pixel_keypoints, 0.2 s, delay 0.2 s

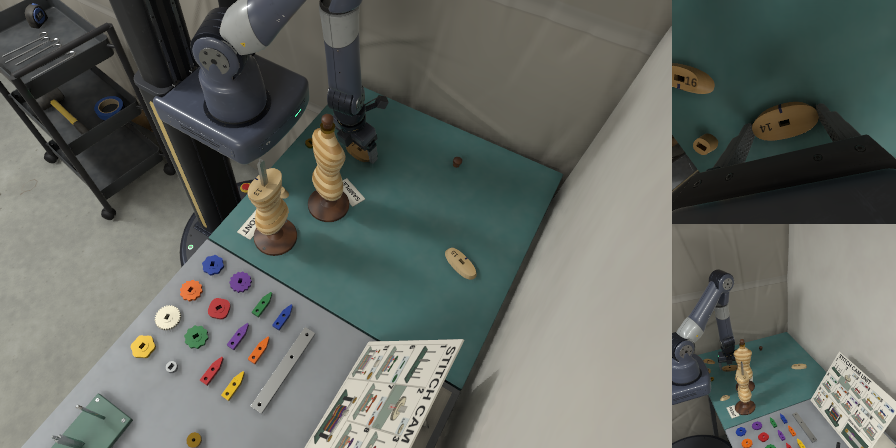R 63 -203 1266, 18 36 92, 70 61 -38, 91. Base. Camera 986, 1 -53 -85

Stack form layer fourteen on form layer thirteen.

R516345495509367494536398496 B500500500
